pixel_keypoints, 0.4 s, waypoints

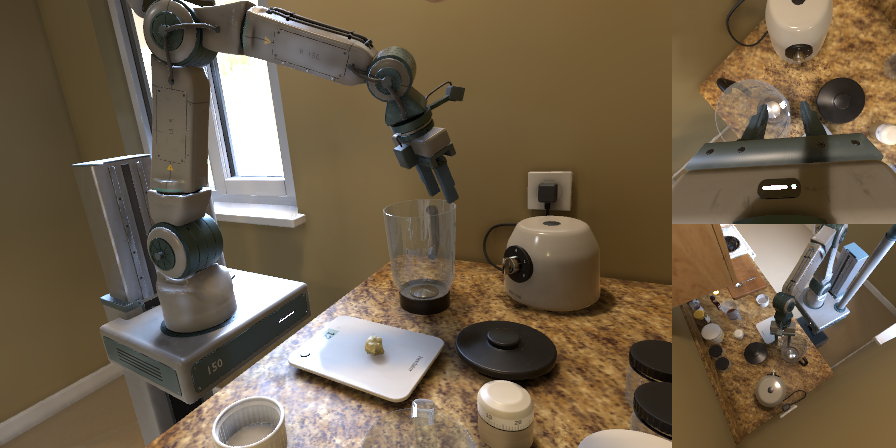R 189 -58 724, 46 79 42, 33 28 -90, 46. Camera 406, -12 -96 -27

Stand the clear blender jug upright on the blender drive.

R581434528594507527615523531
